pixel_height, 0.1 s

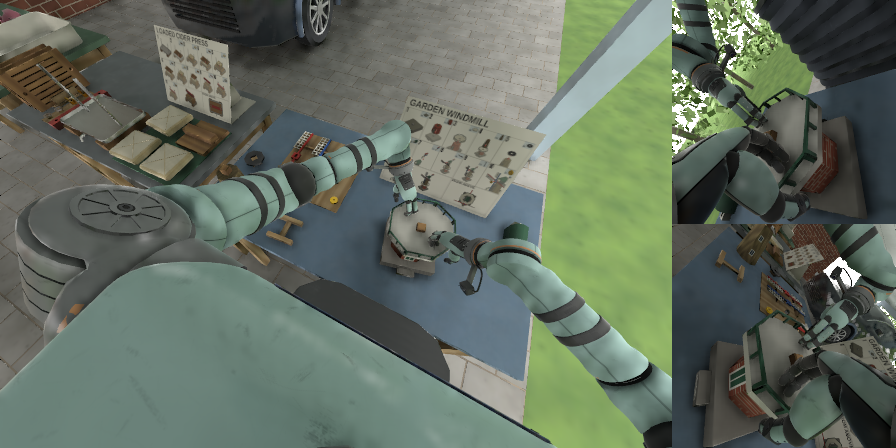R 272 577 216, 7 100 5, -47 -1 88, 38, tips 12 15 104, 18 69 104, 3 63 105. L 187 577 367, 7 100 4, -48 0 88, 38, tips 13 -15 104, 18 -68 103, 4 -63 105. Base. Head 28 60. Camera 733, -2 88 47, 100 2 0

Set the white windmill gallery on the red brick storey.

R440251158500500500498t500500500i500494502m500501501 L401204158500500500498t500500500i500504501m500499500 B500500500 E499500
